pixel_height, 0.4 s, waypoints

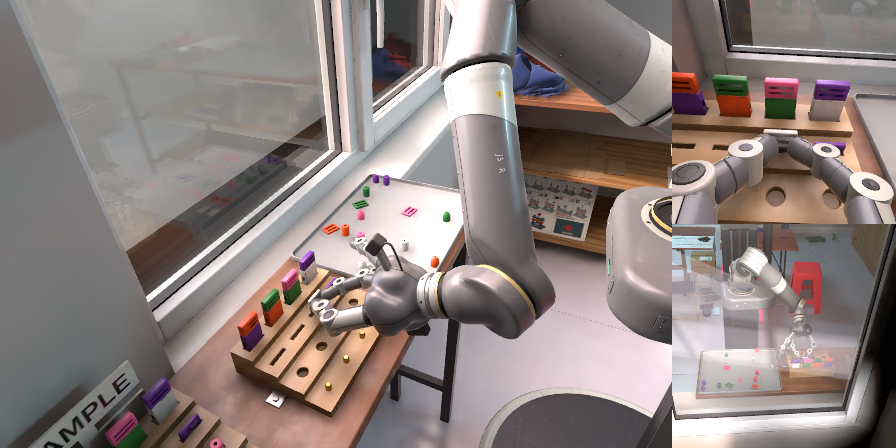R -51 486 511, -80 41 45, 49 0 87, 7, tips 0 -17 176, 30 115 165, 0 13 178, -30 114 165. Camera 552, -5 56 83, 100 8 0

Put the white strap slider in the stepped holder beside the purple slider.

R327300061500500500493t500502500i500500500m500497499r500500500
